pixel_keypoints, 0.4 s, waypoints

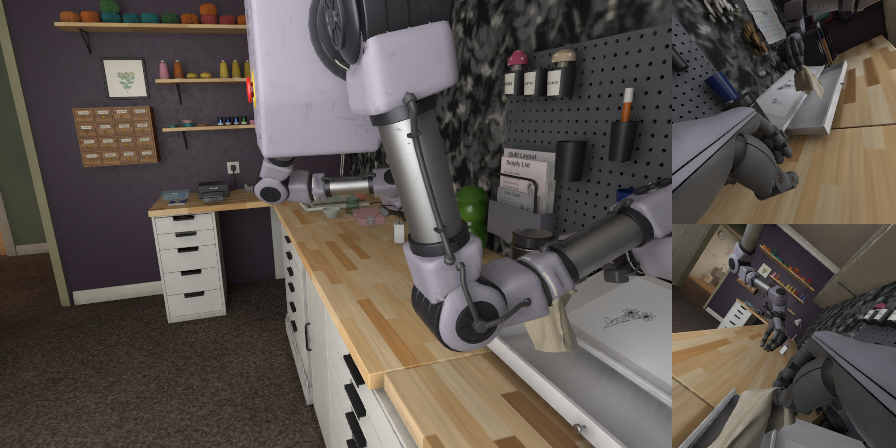R 394 104 733, -12 72 68, -32 -68 66, 0, tips 15 37 125, 21 50 126, 5 50 125, -12 41 59, -27 39 53. L 260 95 1015, 17 99 -1, -78 13 62, 19, tips 15 -30 124, 22 -63 125, 5 -64 125, -11 -40 66, -27 -38 60. Base. Camera 495, -4 -97 -26

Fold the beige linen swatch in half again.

R750516500717591500710578500t501509497i500494498m500498499r500500500l500500501 L593485500596556498607555502t500501500i500500499m500500500r500500500l500500500 B422500500
